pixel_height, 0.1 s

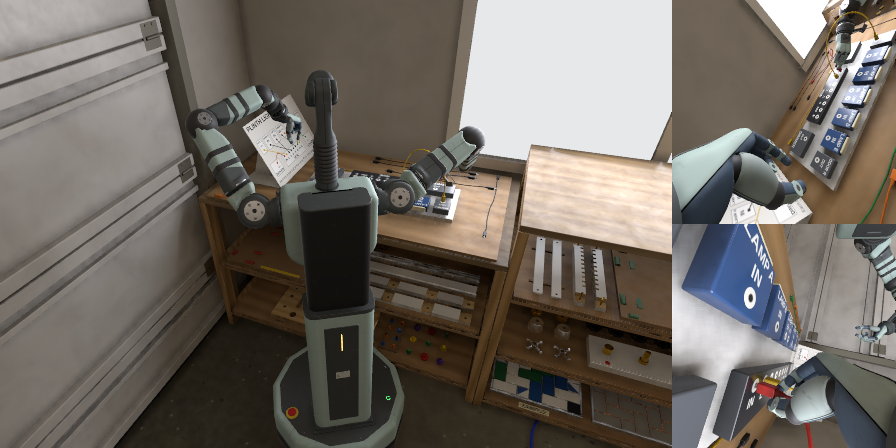R 285 904 1572, -24 69 68, -96 -7 -27, 0, tips 11 31 105, 13 48 106, 5 37 61, -8 34 55. L -173 687 1502, 0 100 0, -59 0 -81, 13, tips 13 -21 104, 13 -57 105, 5 -37 62, -9 -34 55. Base. Camera 996, -2 58 81, 100 3 0

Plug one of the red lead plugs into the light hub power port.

R411177092500500500506t502495500i500505499m500500501r500500501 L294138308500500500501t500501500i500500500m500500500r500500500 B500500500
